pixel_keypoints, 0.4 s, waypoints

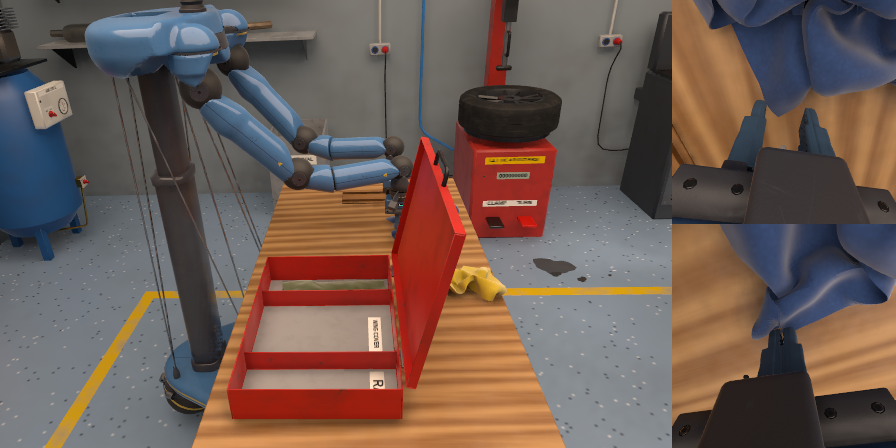R 210 25 1686, 4 89 45, 98 6 -19, 2. L 200 -58 1819, 4 89 45, -32 44 -84, 35. Base. Camera 834, -4 -89 -45

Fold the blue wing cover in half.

R563460500557510501567510500 L555427500552480498557469503 B500500500
